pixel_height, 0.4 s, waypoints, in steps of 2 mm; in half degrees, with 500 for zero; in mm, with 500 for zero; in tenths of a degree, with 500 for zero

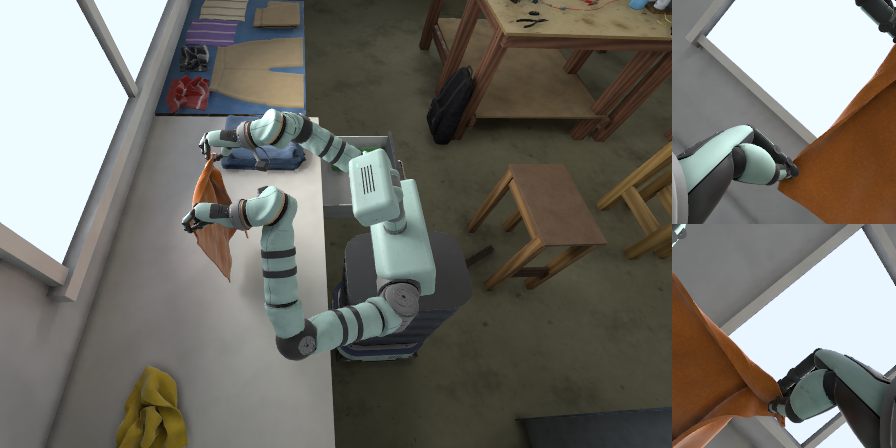R -280 653 595, -53 85 5, -85 -53 -2, 0, tips 11 28 105, 18 40 105, 3 43 106. L -270 655 392, -59 81 -4, 80 59 4, 0, tips 10 -41 103, 17 -36 103, 4 -47 108. Base. Camera 1932, 5 85 53, 100 -6 0

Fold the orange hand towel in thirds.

R214158637505507474499t507537480i497477487m502485491 L202226636501500480500t507469481i497517489m500519489 B500500500
